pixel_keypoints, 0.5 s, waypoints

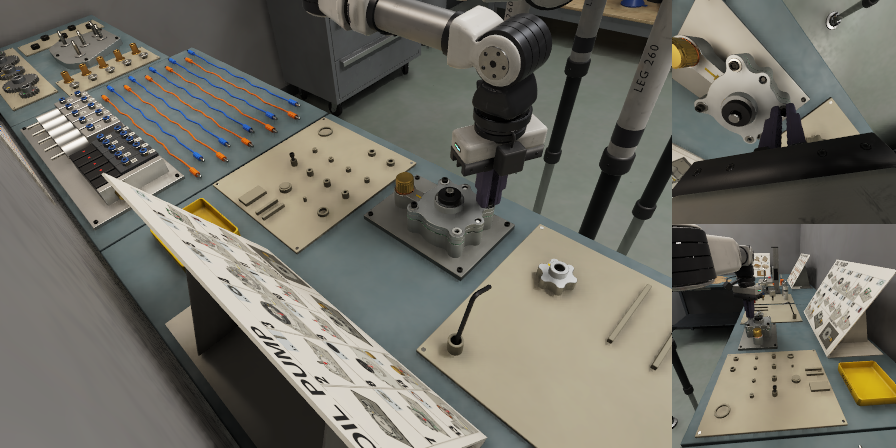R 229 -41 652, 13 69 71, 97 -25 6, 9. Base. Camera 527, -13 -69 -71

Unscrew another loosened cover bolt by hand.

R662357500641462500662453500 B500500500
